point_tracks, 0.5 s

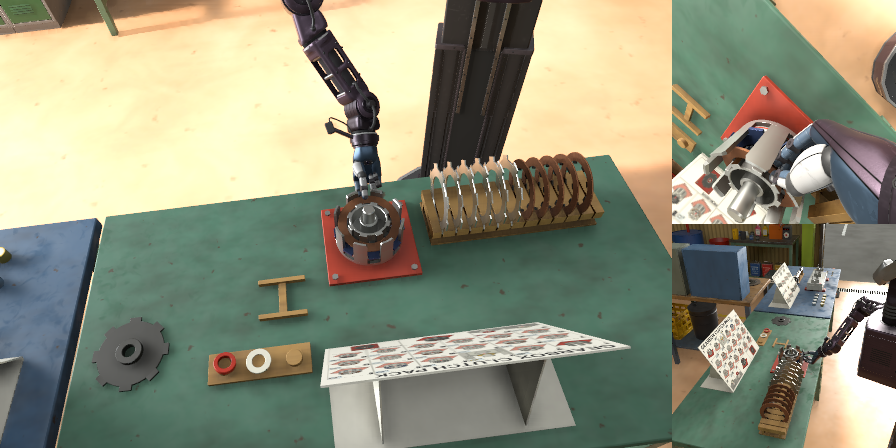R 63 -59 1057, 10 83 -55, 1 55 83, 0, tips 13 32 104, 20 43 106, 7 43 105, -8 36 47, -18 35 43. Base. Camera 912, -6 -58 -81
0: (357.1, 155.2, 1.123)
1: (364.1, 193.5, 1.048)
2: (363.7, 199.0, 1.065)
3: (0.013, 0.032, 0.104)
4: (0.020, 0.043, 0.106)
5: (0.007, 0.043, 0.105)
6: (-0.008, 0.036, 0.047)
7: (-0.018, 0.035, 0.043)
base: (0.000, 0.000, 0.000)

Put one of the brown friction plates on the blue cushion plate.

0: (357.3, 151.5, 1.109)
1: (364.2, 195.7, 1.051)
2: (363.6, 199.9, 1.070)
3: (0.014, 0.051, 0.096)
4: (0.018, 0.036, 0.102)
5: (0.004, 0.033, 0.100)
